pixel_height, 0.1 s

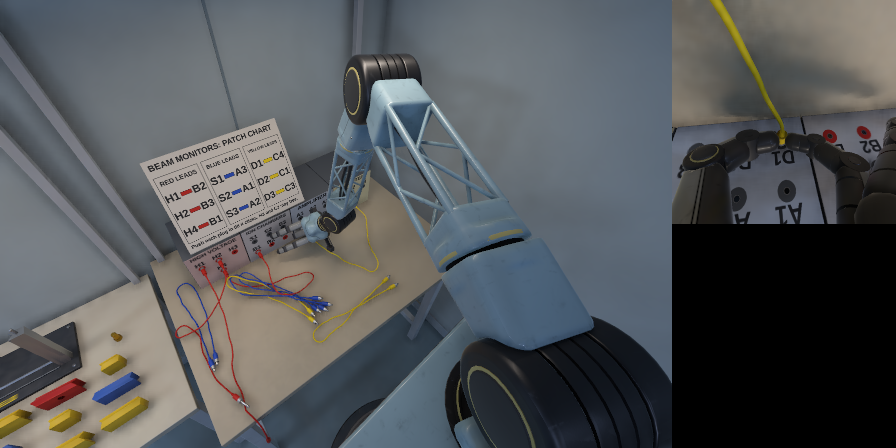R -126 908 768, -48 77 43, -79 -16 -60, 6, tips 0 -18 158, 30 126 155, 0 11 160, -30 126 155. Camera 952, 0 75 67, 100 0 0

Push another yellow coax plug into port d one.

R303231044500500500501t500499500i500500499m500501500r500503497
